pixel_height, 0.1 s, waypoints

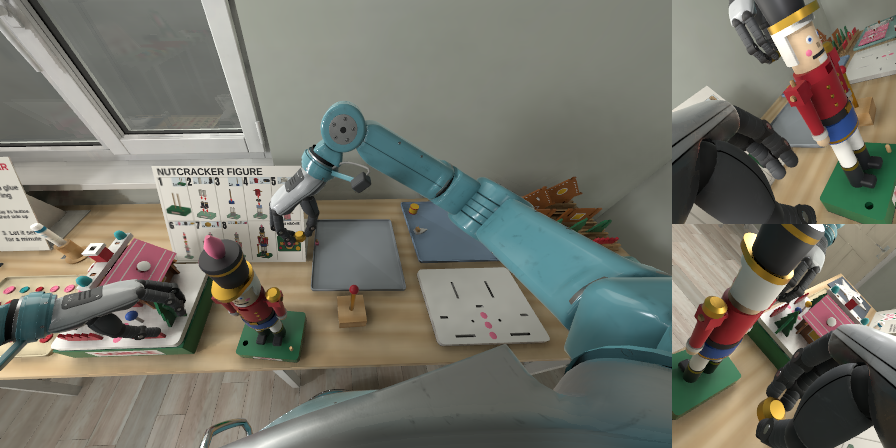R -75 354 292, 5 100 -6, -97 4 -26, 18, tips 15 30 124, 24 63 125, 6 63 125. L -312 421 143, 36 93 0, -66 26 -71, 36, tips 15 -22 124, 24 -72 125, 6 -72 126. Base. Head -16 48. Camera 624, 0 74 67, 100 0 0

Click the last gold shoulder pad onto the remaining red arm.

R260243287499463501486t501512497i499494498m500494498 L164319203501500500500t500500500 B500499500 E503498
